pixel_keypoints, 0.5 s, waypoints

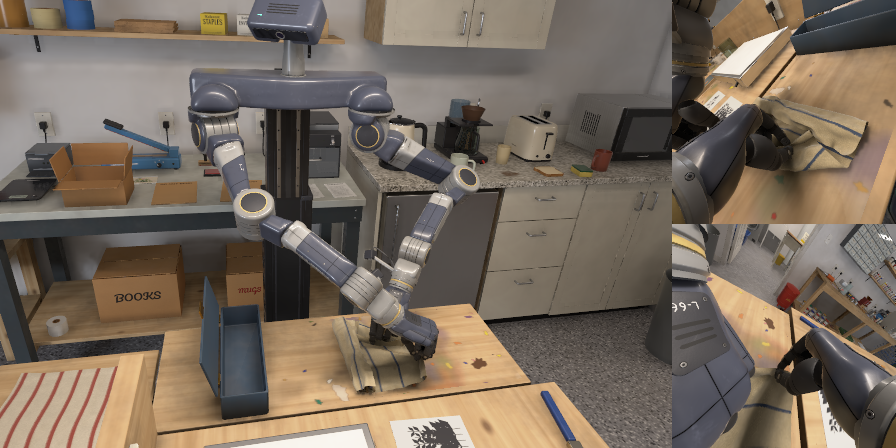R 191 297 1069, 12 88 47, 99 -8 -12, 0, tips 16 40 123, 16 54 124, 7 45 63, -10 43 56, -22 41 51. L 95 283 1165, -22 89 40, 37 -30 88, 0, tips 16 -40 123, 16 -54 124, 6 -45 63, -10 -41 57, -21 -41 52. Base. Camera 777, 5 -90 -44

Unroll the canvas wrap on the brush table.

R581632500t501508497i501492497m500500500r500500499l501499501 L552597500541655499537660500t500492497i501507497m500500500r500498499l500500500 B500500500
